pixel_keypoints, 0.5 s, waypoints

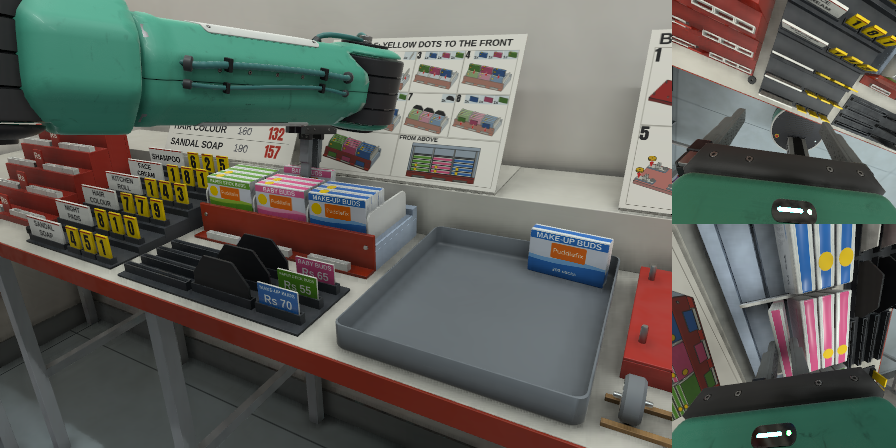R -52 -107 1006, -6 97 21, -53 15 -83, 18. L -577 -232 980, 5 93 37, 94 8 -32, 110. Base. Camera 1226, -5 -93 -38

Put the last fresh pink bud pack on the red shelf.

R476334500478424499469426505 L188224500231322500181322500 B500500500
